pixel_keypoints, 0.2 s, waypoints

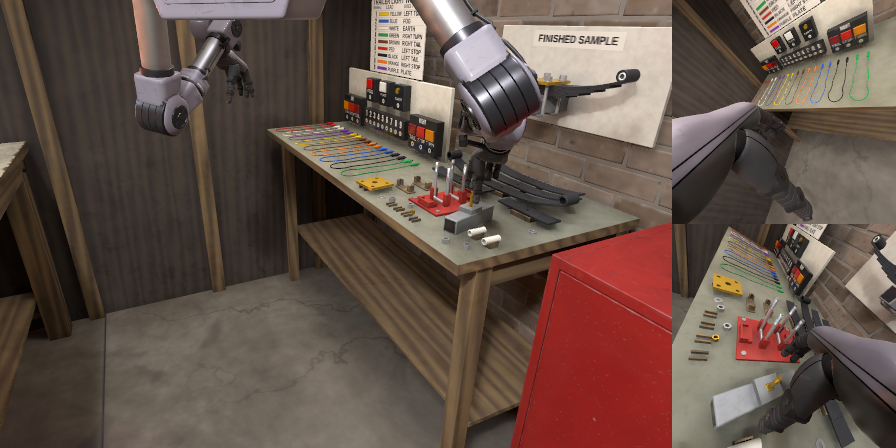R 347 -84 1134, -7 89 45, 14 -44 89, 89, tips 15 -4 125, 25 100 126, 5 100 125, -11 40 66, -27 38 60. L -289 -383 1353, 1 91 41, -34 39 -86, 96, tips 15 12 123, 26 -105 124, 5 -106 125, -16 -106 122, -40 -102 103. Base. Camera 1353, -1 -91 -41

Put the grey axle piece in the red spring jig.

R645379501647460502627438496t500503499i500495500m500495500r500500500l500500499 L400245500
